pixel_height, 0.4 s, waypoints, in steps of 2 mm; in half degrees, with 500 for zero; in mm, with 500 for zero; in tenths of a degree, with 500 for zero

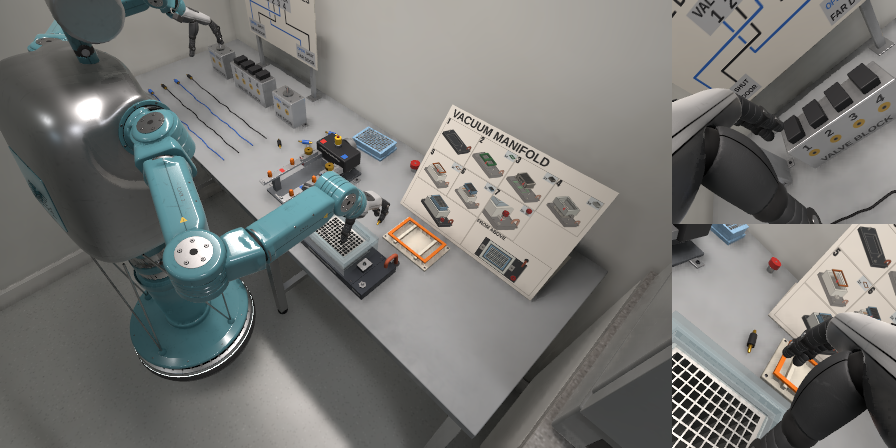R 58 730 609, -2 100 1, 74 0 67, 96, tips 15 -16 122, 21 102 125, 5 104 125. L -442 623 1307, 0 100 0, -66 0 -75, 96, tips 15 12 123, 21 -106 124, 4 -106 125. Base. Camera 1636, -1 77 64, 100 1 0

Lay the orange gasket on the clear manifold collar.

R385222457499501499476t500516503i500483501m500481500 L205046506 B500500500
